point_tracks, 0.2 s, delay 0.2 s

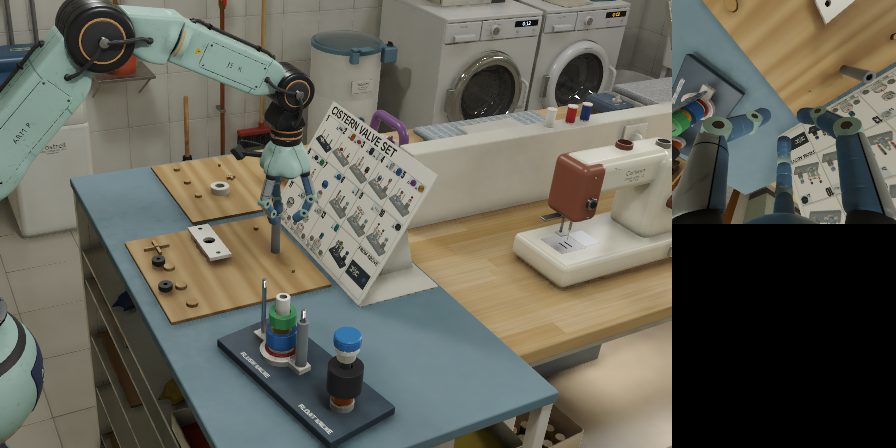R -101 -21 1528, -7 88 48, 62 -34 71, 35, tips 0 -26 147, 22 13 147, -22 13 147. Base. Camera 902, 6 -87 -48
0: (284.6, 154.2, 1.471)
1: (272.4, 216.7, 1.509)
2: (291.7, 207.2, 1.548)
3: (0.000, -0.026, 0.147)
4: (0.022, 0.013, 0.147)
5: (-0.022, 0.013, 0.147)
base: (0.000, 0.000, 0.000)

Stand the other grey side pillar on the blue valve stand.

0: (277.8, 144.1, 1.557)
1: (268.7, 204.4, 1.591)
2: (282.8, 193.7, 1.637)
3: (0.000, -0.027, 0.147)
4: (0.023, 0.014, 0.147)
5: (-0.023, 0.013, 0.147)
